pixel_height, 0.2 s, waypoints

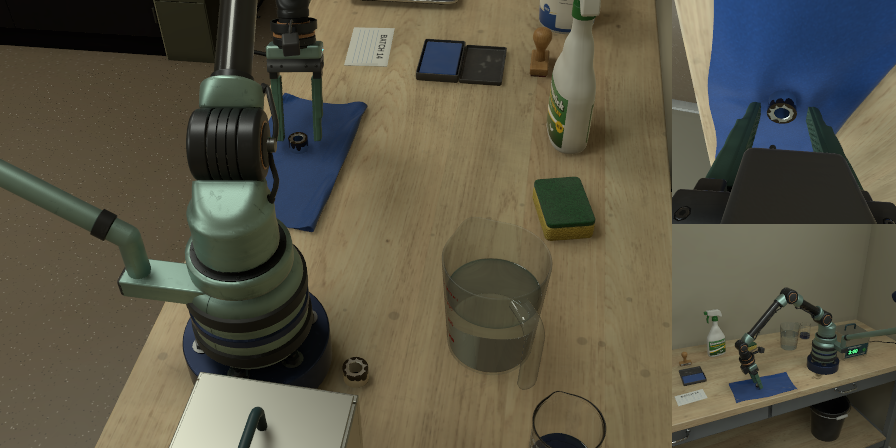R -111 796 1054, -3 94 -35, 100 0 -8, 46. Camera 825, -5 69 73, 100 7 0

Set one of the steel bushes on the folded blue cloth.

R300112060501500501502
